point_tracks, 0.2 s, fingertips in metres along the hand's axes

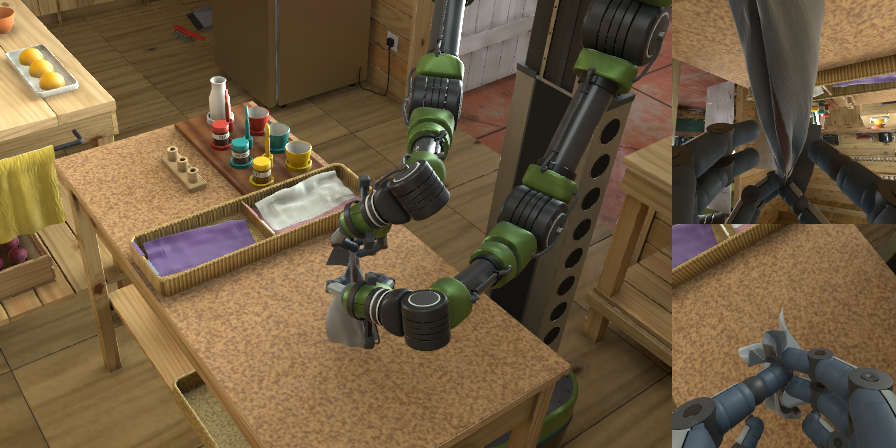R 38 42 1447, -11 41 91, 99 -6 15, 0, tips 0 -6 142, 12 7 144, -12 7 144. L 38 105 1429, -14 -17 98, -99 -6 -15, 36, tips 0 27 145, 12 -26 147, -12 -26 146. Base. Camera 1183, 3 -79 -61
0: (365.2, 218.9, 1.338)
1: (350.3, 246.2, 1.445)
2: (361.1, 245.5, 1.448)
3 thumb: (0.000, -0.006, 0.142)
4 index: (0.012, 0.007, 0.144)
5 middle: (-0.012, 0.007, 0.144)
10: (368.1, 299.1, 1.312)
11: (340.9, 280.6, 1.425)
12: (371.4, 282.1, 1.434)
13 thumb: (0.000, 0.027, 0.145)
14 index: (0.012, -0.026, 0.147)
15 middle: (-0.012, -0.026, 0.146)
base: (0.000, 0.000, 0.000)

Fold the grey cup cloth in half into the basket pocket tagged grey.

0: (365.1, 218.9, 1.338)
1: (350.2, 246.2, 1.445)
2: (361.0, 245.5, 1.448)
3 thumb: (0.000, 0.006, 0.136)
4 index: (0.012, -0.004, 0.139)
5 middle: (-0.012, -0.004, 0.139)
10: (367.3, 296.4, 1.323)
11: (340.6, 278.4, 1.436)
12: (370.6, 279.9, 1.444)
13 thumb: (0.000, 0.027, 0.146)
